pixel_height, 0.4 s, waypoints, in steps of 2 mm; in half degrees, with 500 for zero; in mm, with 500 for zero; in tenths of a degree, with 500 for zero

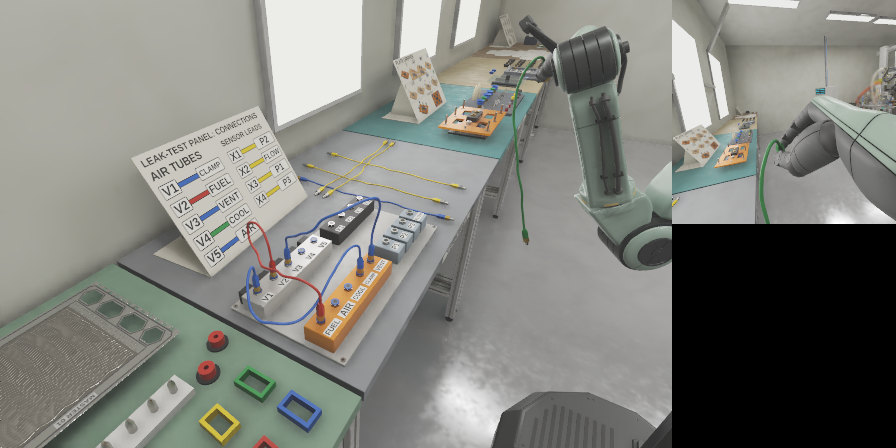R 424 158 792, -4 57 82, 81 -46 36, 0, tips 20 44 148, 22 70 150, 8 54 76, -13 52 67. Base. Camera 1410, -1 55 84, 100 2 0

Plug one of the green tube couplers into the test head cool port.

R516130581503457513500t506526489i505474489m500500500r500500500 B500500500
